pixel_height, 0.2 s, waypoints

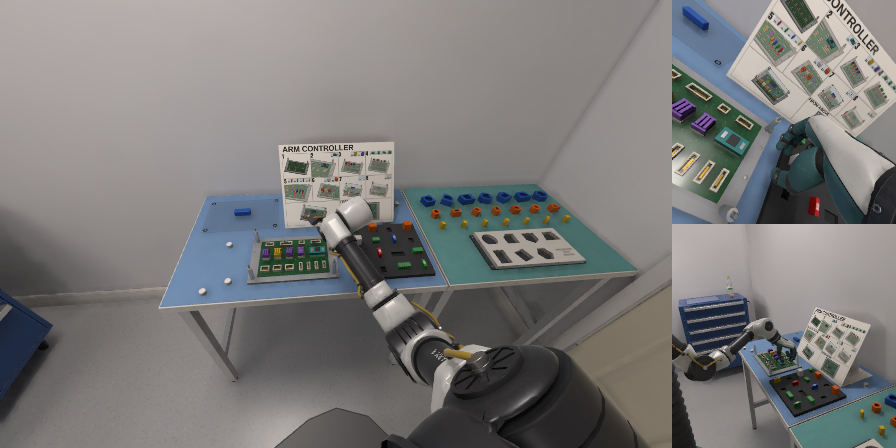R 34 607 589, 1 100 0, -10 0 99, 27, tips 15 26 124, 24 68 125, 6 68 125, -10 40 66, -22 39 60. Base. Head -36 40. Camera 687, 2 68 74, 100 -3 0

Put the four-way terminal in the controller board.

R352238079500500500499t500500500i500500500m500500500r500500499l501500499 B500500500
